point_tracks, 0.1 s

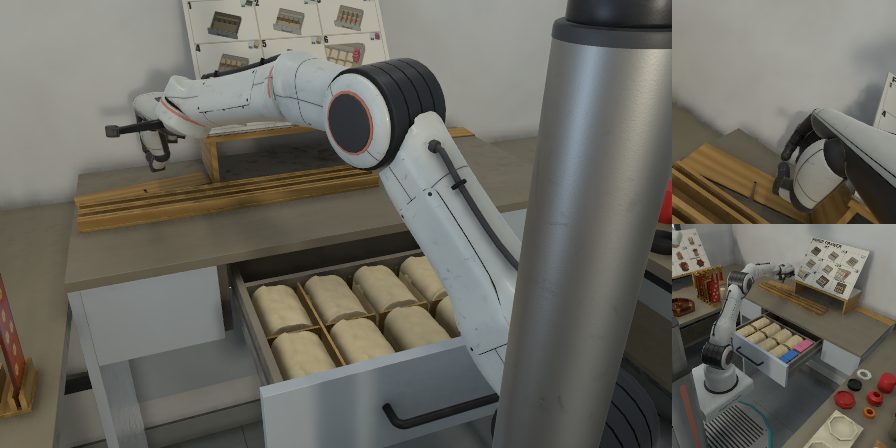R -368 -132 1127, -28 59 76, -38 -79 47, 0, tips 25 55 154, 26 80 156, 9 62 98, -14 58 90, -30 56 81. Base. Camera 583, -1 -90 -44
0: (152.1, 112.1, 1.036)
1: (151.4, 160.3, 1.122)
2: (149.1, 152.9, 1.132)
3: (0.025, 0.055, 0.154)
4: (0.026, 0.080, 0.156)
5: (0.009, 0.062, 0.098)
6: (-0.014, 0.058, 0.090)
7: (-0.030, 0.056, 0.081)
base: (0.000, 0.000, 0.000)

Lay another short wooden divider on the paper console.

0: (152.5, 105.1, 1.013)
1: (152.4, 155.4, 1.099)
2: (150.2, 147.9, 1.109)
3: (0.024, 0.051, 0.155)
4: (0.026, 0.082, 0.157)
5: (0.009, 0.062, 0.100)
6: (-0.014, 0.058, 0.093)
7: (-0.030, 0.055, 0.084)
